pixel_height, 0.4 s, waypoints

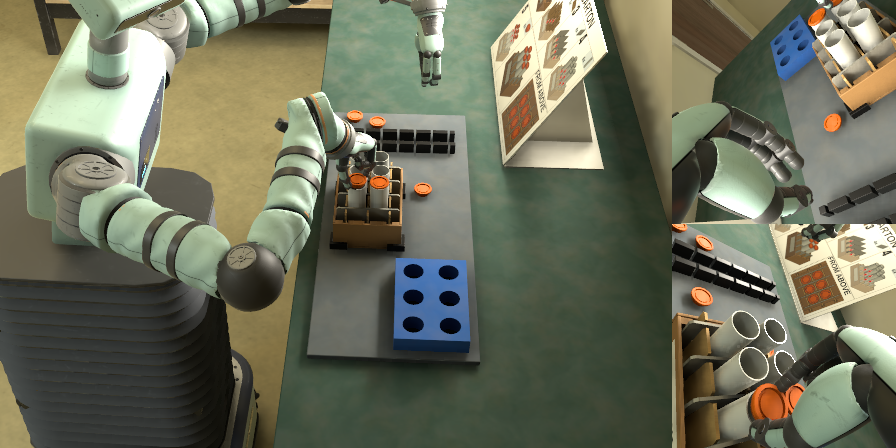R 20 1005 1191, 2 100 1, 76 -2 65, 16, tips 12 19 105, 13 58 105, 5 37 55. L 153 972 1437, 0 100 0, -20 0 98, 12, tips 12 -27 104, 20 -52 105, 5 -52 105. Base. Camera 1146, -1 68 73, 100 2 0

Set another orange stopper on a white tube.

R356178135500500500485t501509498i501492498m500500500 L426076173500500500501t500500500i500499500m500500500 B500500500
